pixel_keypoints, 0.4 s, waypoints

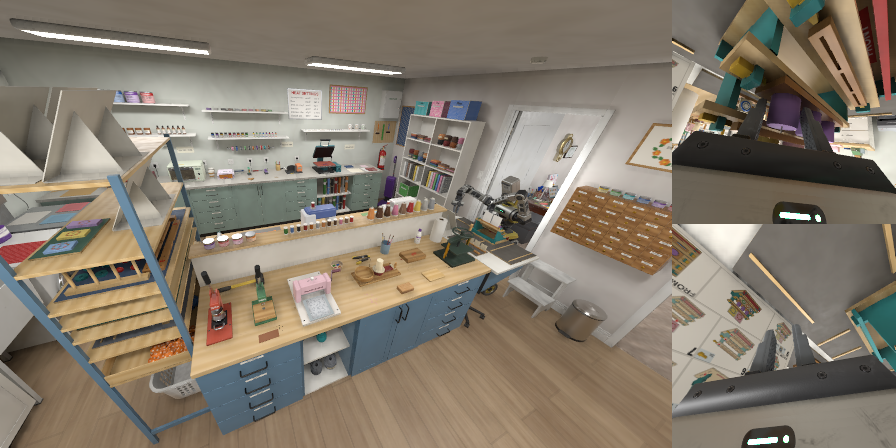R 1296 -132 2434, -12 96 25, 99 13 -5, 24. L 1575 -22 2332, -35 92 -15, 88 27 -40, 47. Base. Camera 1199, 5 -87 -49

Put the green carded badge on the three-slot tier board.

L652474503653491503645488504 B500500500
